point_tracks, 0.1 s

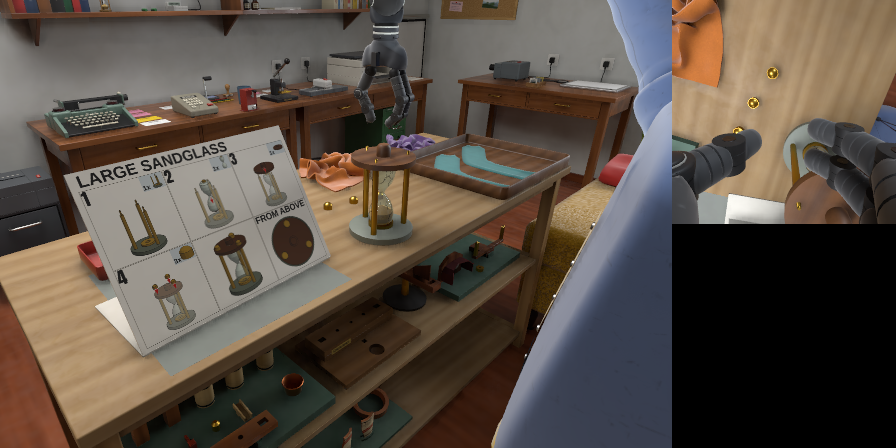R 113 -267 1111, 0 90 44, 82 26 -52, 39, tips 0 -32 176, 15 30 178, -15 30 178. Base. Camera 493, -1 -90 -44
0: (383.2, 64.2, 1.057)
1: (370.5, 113.6, 1.126)
2: (391.4, 116.8, 1.095)
3: (0.000, -0.032, 0.176)
4: (0.015, 0.030, 0.178)
5: (-0.015, 0.030, 0.178)
base: (0.000, 0.000, 0.000)

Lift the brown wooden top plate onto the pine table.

0: (382.5, 59.5, 1.016)
1: (369.4, 111.6, 1.082)
2: (392.0, 114.2, 1.054)
4: (0.015, 0.031, 0.178)
